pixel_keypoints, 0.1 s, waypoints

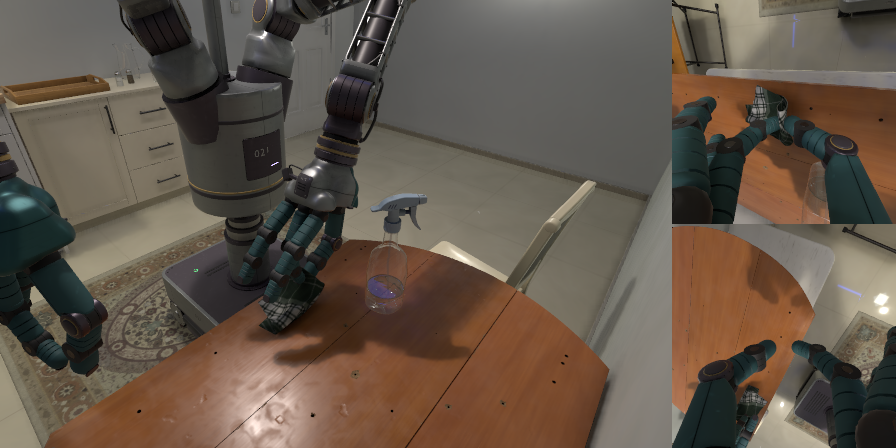R -355 170 501, 18 92 36, -92 3 39, 26, tips 0 -28 232, 37 164 207, 0 26 235, -37 164 207. L -64 96 787, -26 93 26, 60 -5 80, 0, tips 0 14 232, 37 -124 233, 0 -14 235, -37 -124 232. Camera 1354, 2 -85 -53

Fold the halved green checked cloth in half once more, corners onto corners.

R210541595262652573241658562t500500500m500499500r500500500 L484477493473558494464560487t500486494i500499499m500522490r500500500
